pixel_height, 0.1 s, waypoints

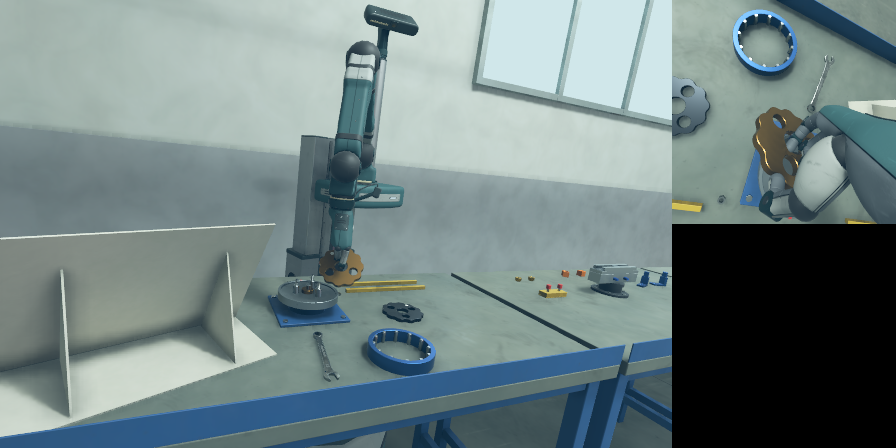R 42 251 894, 5 80 60, -7 60 -80, 19, tips 17 24 106, 18 71 109, 6 45 63. Base. Camera 404, 2 18 98, 100 -10 0

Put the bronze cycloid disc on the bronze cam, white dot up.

R319252154500508500486t501515495i503482490m500500500 B500500500
